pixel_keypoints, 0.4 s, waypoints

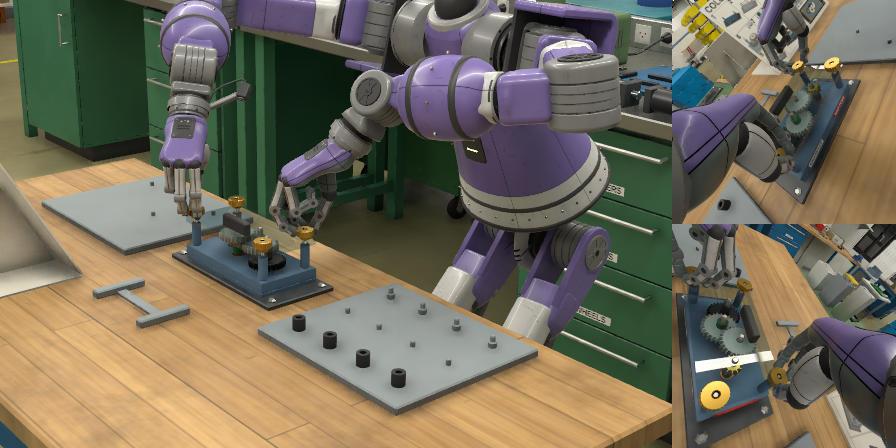R -220 -27 1723, -1 94 34, -9 34 -94, 13, tips 13 33 123, 26 64 125, 5 58 123, -10 43 56. L -43 2 1650, -1 94 35, 100 -1 7, 7, tips 15 -37 123, 22 -52 121, 6 -67 124, -10 -43 56. Base. Camera 662, 1 -94 -34

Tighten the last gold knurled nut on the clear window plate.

R356361499360467500358480498t500498500i500502500m500502500r500500500 L469384494479501495458503492t500502500i499498500m500499500r500500500 B500500500
